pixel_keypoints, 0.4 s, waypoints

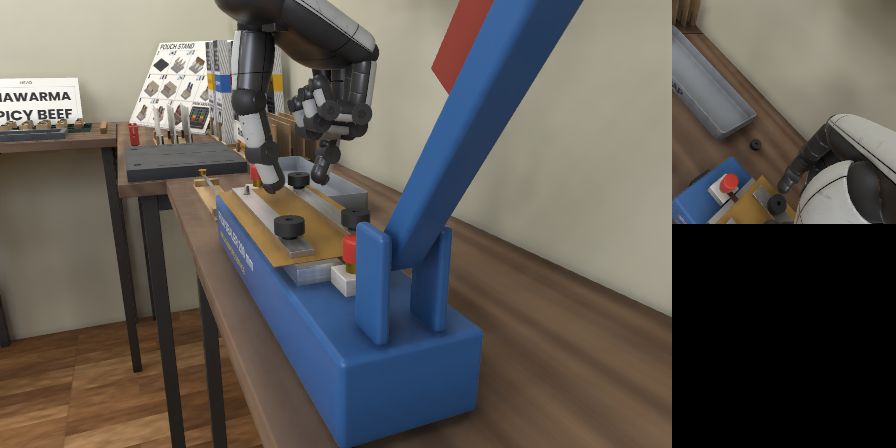R -39 -56 512, -2 95 31, 78 -18 60, 19, tips 21 38 177, 21 95 178, 9 62 105, -14 57 94, -30 56 84. Base. Camera 205, 0 -95 -31

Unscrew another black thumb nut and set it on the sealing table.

R459228500440417514482414487t500500500i500499500m500500500r500500500l500500500 B500500500
